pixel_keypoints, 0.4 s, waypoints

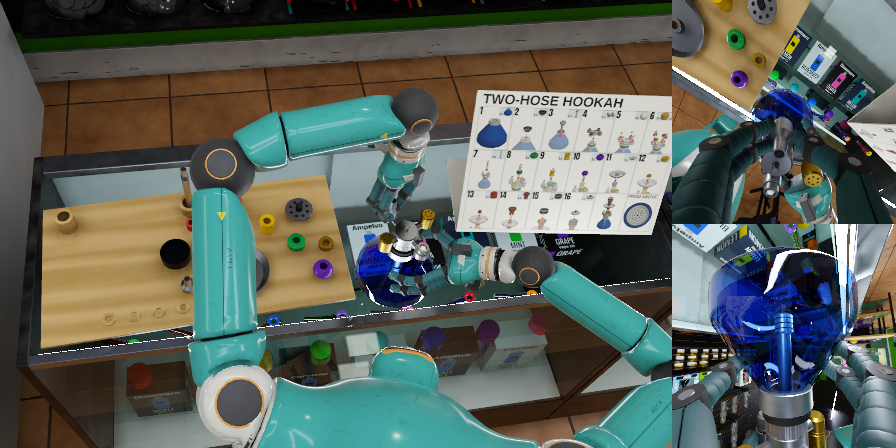R 131 62 1281, -89 -5 45, -31 80 -51, 90, tips 0 -52 146, 12 62 148, -12 49 147. L 102 -32 1215, -7 59 81, 75 -50 43, 17, tips 0 17 145, 12 -17 146, -12 -18 146. Base. Camera 1190, 7 -53 -84

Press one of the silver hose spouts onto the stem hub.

R628557505573520503561582509t500517500i500485502m500486499 L565408506559469503550478508t500485494i500513495m500512496 B500500500
